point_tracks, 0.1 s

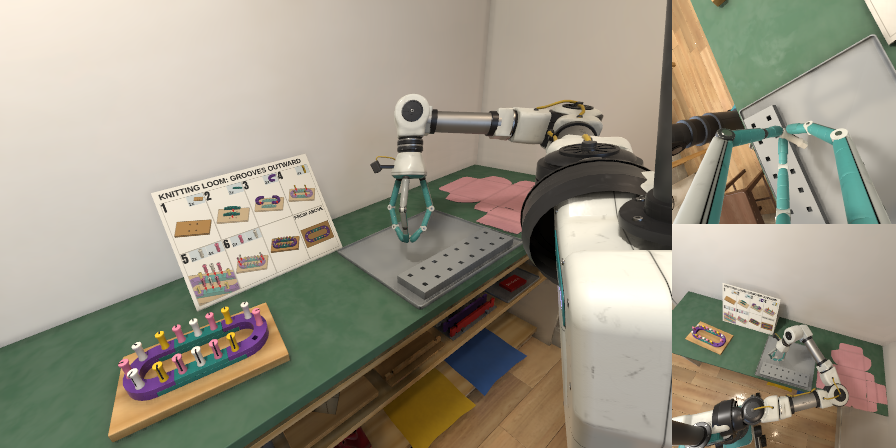R 174 34 751, 0 99 11, 42 -10 90, 8, tips 0 -9 198, 10 5 199, -10 4 199. Base. Camera 1271, -11 -89 -44
0: (407.8, 187.2, 0.737)
1: (405.1, 237.6, 0.738)
2: (407.5, 236.0, 0.763)
3: (0.000, -0.009, 0.198)
4: (0.010, 0.005, 0.199)
5: (-0.010, 0.004, 0.199)
base: (0.000, 0.000, 0.000)

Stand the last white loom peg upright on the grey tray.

0: (424.0, 185.5, 0.771)
1: (418.8, 232.5, 0.750)
2: (422.4, 233.6, 0.764)
3: (0.000, -0.005, 0.197)
4: (0.002, 0.001, 0.196)
5: (-0.001, 0.001, 0.196)
